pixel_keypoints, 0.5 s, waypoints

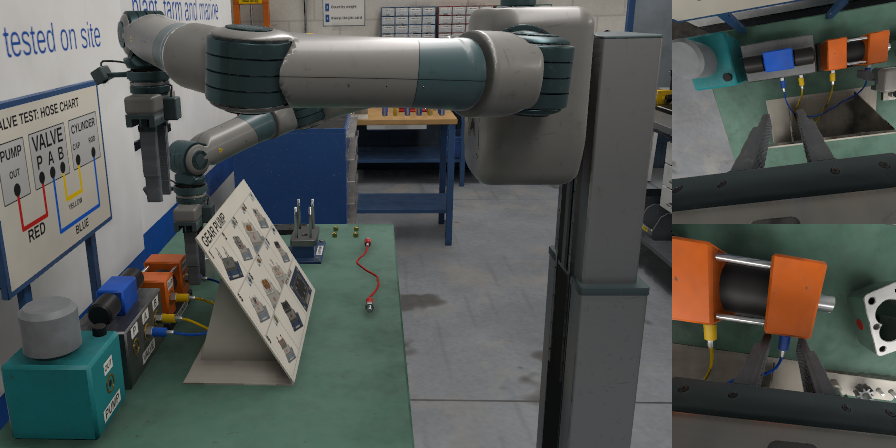R -301 111 1526, 2 96 28, 5 -28 96, 40. L -301 -56 1194, 2 96 28, 5 -28 96, 40. Base. Camera 607, -2 -96 -29

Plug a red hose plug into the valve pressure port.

R358361468359450468366440470 L317345500329443500318456500 B500500500
